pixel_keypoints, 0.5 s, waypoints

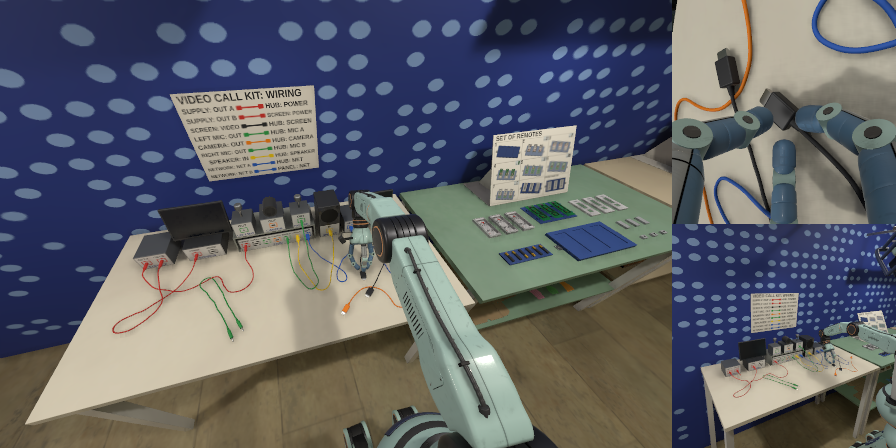R 101 160 847, 6 99 9, -6 -8 99, 20, tips 0 -18 147, 16 9 147, -16 9 147. Base. Head -14 44. Camera 731, 0 -72 -69

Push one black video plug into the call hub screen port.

R523519511527568505524563518t500500500i499501500m500501500 B500500500
